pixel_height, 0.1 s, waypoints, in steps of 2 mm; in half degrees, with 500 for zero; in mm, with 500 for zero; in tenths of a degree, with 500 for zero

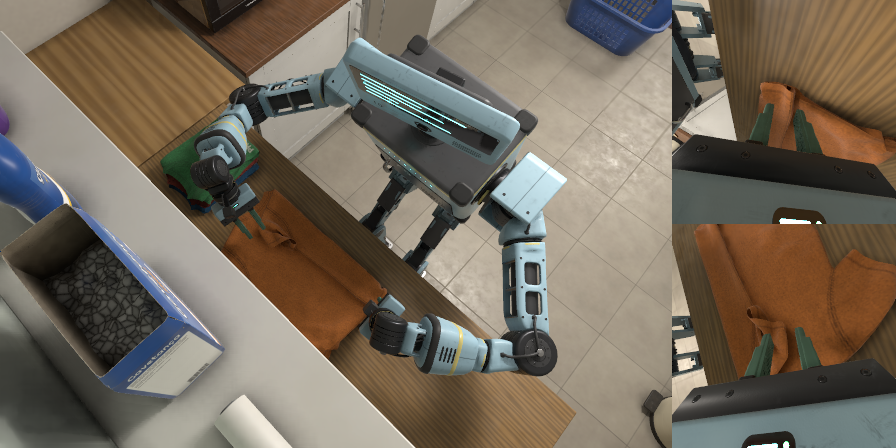R -199 1149 469, 43 82 -39, -80 15 -58, 32. L 124 1164 261, -2 89 46, -65 34 -68, 29. Base. Camera 2134, 2 92 39, 100 -2 0

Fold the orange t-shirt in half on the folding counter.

R251230494496482510500 L373309487503500500504 B500500500
